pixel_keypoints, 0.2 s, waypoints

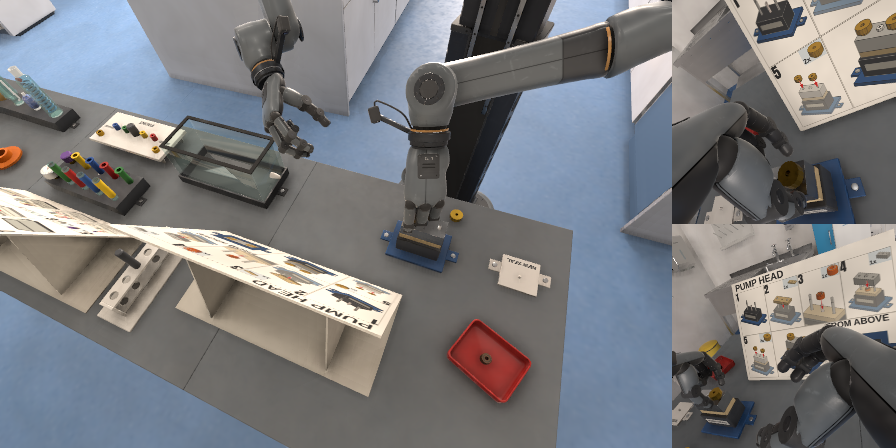R -43 -174 644, 80 55 23, -42 80 -44, 62, tips 17 7 124, 27 86 124, 6 86 124, -13 40 66. L 143 -19 622, 9 51 85, 5 -86 51, 25, tips 17 -18 123, 26 -75 125, 6 -44 75, -13 -40 66. Base. Camera 1420, -8 -53 -85

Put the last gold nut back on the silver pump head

R425307500487344502467389498t500500500i500500500m500500500r500500500 L580420504570474496578491508t500488500i499511500m500500500r500500500 B500500500
